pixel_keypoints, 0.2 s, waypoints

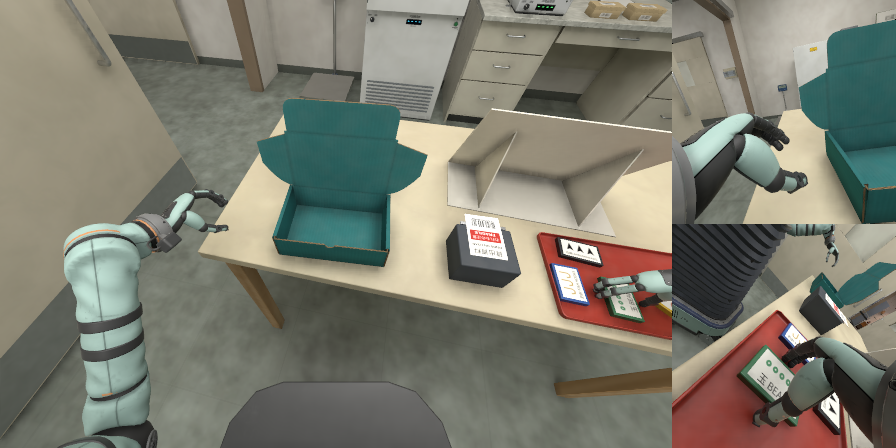R 616 159 549, 0 59 81, -96 -21 16, 72, tips 13 -3 105, 18 82 105, 4 82 105. L -234 -19 525, 58 16 80, 21 92 -34, 44, tips 12 -11 104, 18 -68 105, 3 -68 105. Base. Head 0 45. Camera 1333, 0 -59 -81

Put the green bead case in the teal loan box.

R843573501806616502761602500t500505500i500495500m500494500 L320464500387508498385462502t500500500i500500500m500500500 B500500500
